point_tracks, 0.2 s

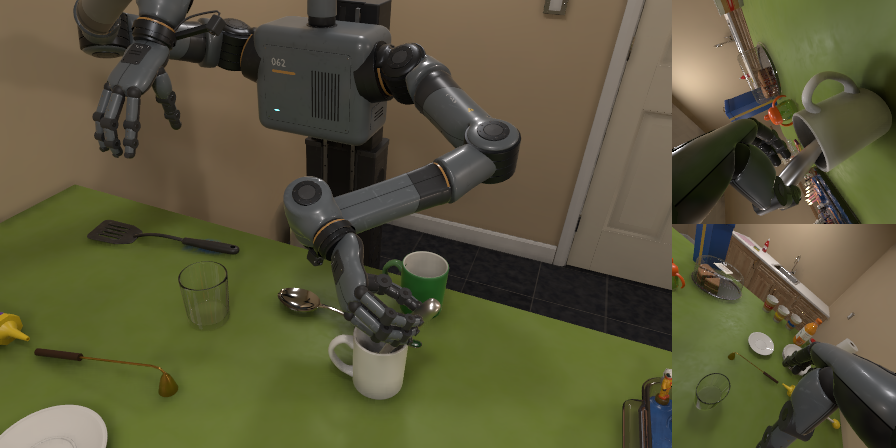R -289 -139 823, -2 85 53, -42 47 -77, 96, tips 17 -13 122, 29 106 124, 6 107 125, -18 107 121. L 99 129 725, 90 43 0, 28 -58 76, 38, tips 17 -20 124, 26 -74 125, 6 -74 124, -15 -74 121. Camera 628, 2 -85 -53
0: (135.3, 55.1, 0.760)
1: (173.8, 121.4, 0.868)
2: (122.2, 146.9, 0.778)
3: (0.017, -0.013, 0.122)
4: (0.029, 0.106, 0.124)
5: (0.006, 0.107, 0.125)
6: (-0.018, 0.107, 0.121)
10: (328.2, 279.2, 0.725)
11: (410.7, 302.4, 0.747)
12: (403.2, 332.7, 0.703)
13: (0.017, -0.020, 0.124)
14: (0.026, -0.074, 0.125)
15: (0.006, -0.074, 0.124)
16: (-0.015, -0.074, 0.121)

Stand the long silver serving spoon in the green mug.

0: (134.8, 55.1, 0.760)
1: (173.5, 121.4, 0.868)
2: (121.8, 146.9, 0.778)
10: (308.9, 264.9, 0.725)
11: (391.4, 287.9, 0.752)
12: (382.1, 320.6, 0.704)
13: (0.017, -0.017, 0.124)
14: (0.026, -0.077, 0.125)
15: (0.006, -0.077, 0.124)
16: (-0.015, -0.077, 0.121)
